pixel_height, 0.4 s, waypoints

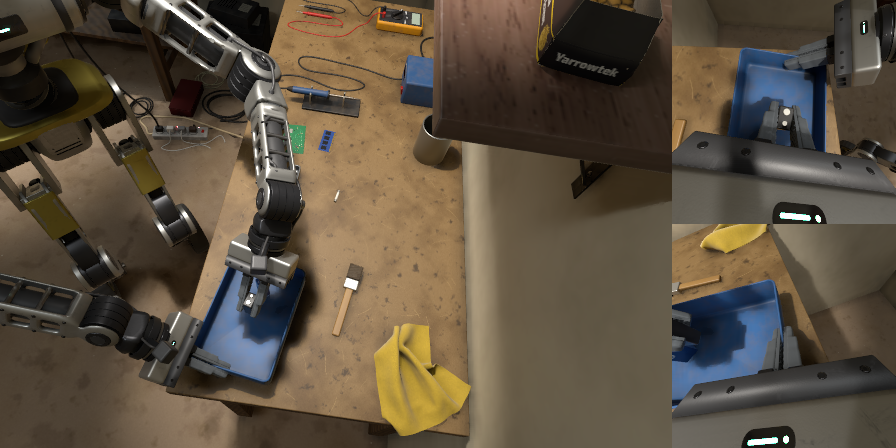R -136 790 138, 76 62 -21, -27 0 -96, 3. L -92 743 238, -24 76 -60, -93 0 37, 17. Camera 820, 8 87 49, 100 -9 0

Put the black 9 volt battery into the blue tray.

R220368030500500500497 L248316036500500500483
